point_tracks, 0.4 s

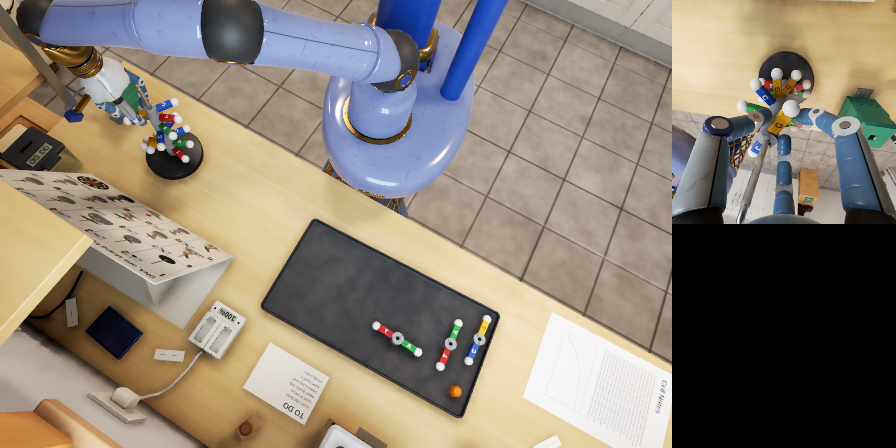R -426 -238 906, 13 32 94, -55 -77 34, 31, tips 0 -24 146, 20 12 146, -20 12 146. Base. Camera 961, 6 -38 -92
0: (98.5, 75.1, 0.794)
1: (140.0, 119.6, 0.898)
2: (130.6, 103.3, 0.915)
3: (0.000, -0.024, 0.146)
4: (0.020, 0.012, 0.146)
5: (-0.020, 0.012, 0.146)
base: (0.000, 0.000, 0.000)

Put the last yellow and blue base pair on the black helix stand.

0: (90.6, 67.7, 0.773)
1: (134.1, 114.2, 0.877)
2: (124.5, 97.4, 0.894)
3: (0.000, -0.024, 0.147)
4: (0.020, 0.012, 0.147)
5: (-0.021, 0.012, 0.146)
